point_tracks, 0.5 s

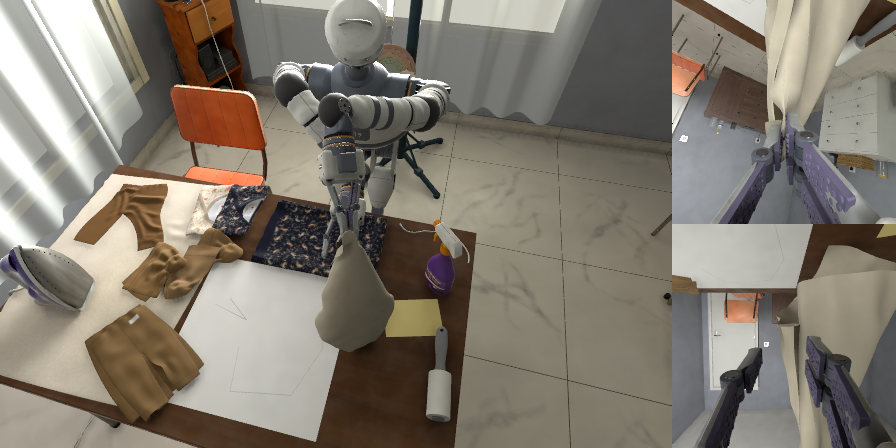R 3 70 1070, -23 89 -39, 97 18 -18, 46. L 23 5 849, 11 99 -6, 95 -8 29, 3. Camera 1064, -3 -62 -78
0: (347.2, 208.7, 1.116)
1: (323.4, 249.3, 1.076)
2: (349.3, 254.3, 1.064)
10: (340.2, 165.0, 0.857)
11: (352.2, 225.3, 0.853)
12: (341.2, 226.3, 0.846)

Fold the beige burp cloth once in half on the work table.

0: (347.1, 209.3, 1.117)
1: (323.3, 249.9, 1.077)
2: (349.2, 254.9, 1.065)
10: (340.0, 165.5, 0.857)
11: (351.4, 225.8, 0.853)
12: (341.7, 226.7, 0.847)
